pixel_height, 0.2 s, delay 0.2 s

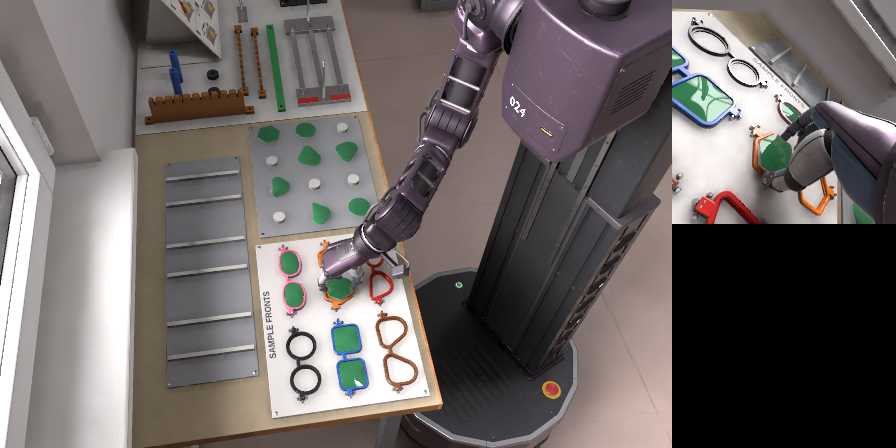R 12 1099 637, -2 100 -1, -99 -2 -16, 28, tips 11 11 105, 13 67 106, 6 37 59, -8 35 52, -18 33 47. Base. Camera 1119, 0 82 58, 100 -1 0

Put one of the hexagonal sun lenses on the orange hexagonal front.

R338285021500500500485t501504499i500497500m500500501r500500500l500500500 B500500500
